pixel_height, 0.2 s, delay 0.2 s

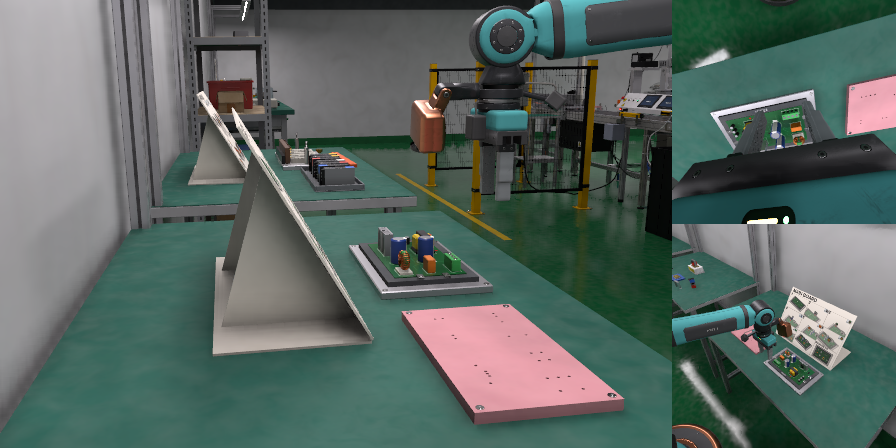R 241 177 992, 0 100 0, 15 0 -99, 52. Camera 321, 0 22 97, 100 1 0

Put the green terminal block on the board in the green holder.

R497187146500500499500
